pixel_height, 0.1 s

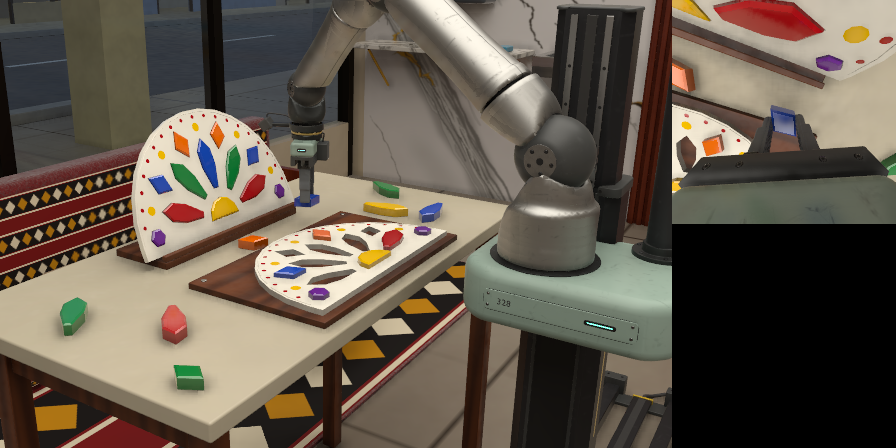R -58 462 1557, 0 100 0, 15 0 99, 32. Base. Camera 527, 0 32 95, 100 -1 0

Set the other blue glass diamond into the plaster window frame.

R308192068500495500492 B500500500
